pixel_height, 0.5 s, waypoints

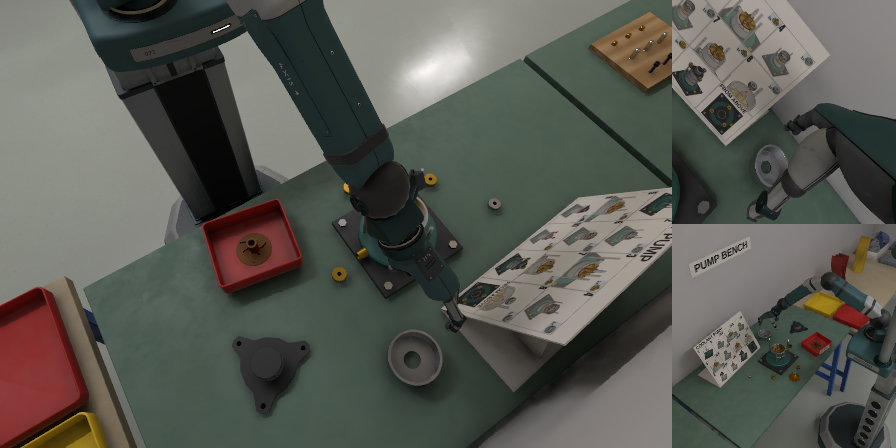R 144 673 214, -2 100 -1, 71 1 -70, 96, tips 16 -17 121, 21 106 124, 4 111 123. Base. Camera 837, 0 89 45, 100 0 0

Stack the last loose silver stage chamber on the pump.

R419353069499506500500t500500500i500504498m500500500 B500500500
